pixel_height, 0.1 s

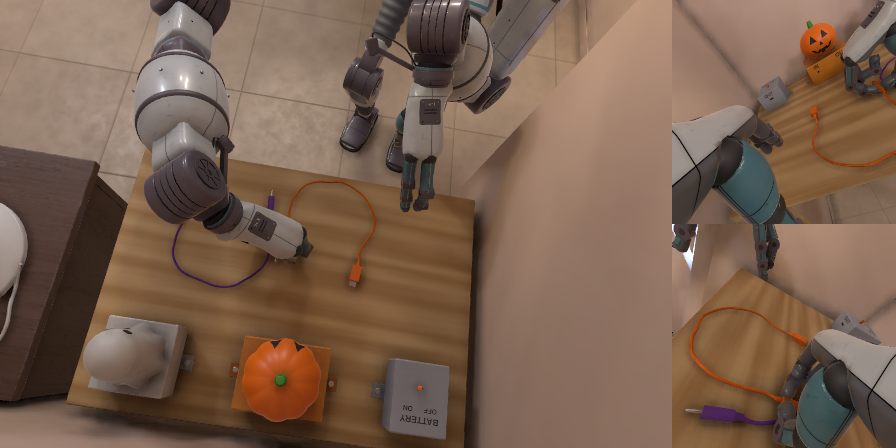R -32 793 205, 5 100 -2, 92 -5 -38, 0, tips 24 44 133, 27 68 136, 9 54 81. L 194 730 343, 1 99 -16, -6 17 98, 119, tips 21 14 152, 30 -130 154, 6 -130 154. Base. Camera 793, 8 95 30, 100 -9 0

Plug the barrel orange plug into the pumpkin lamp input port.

R280246006500500500500t502513494i503487492m500501498 L404170062 B500500500
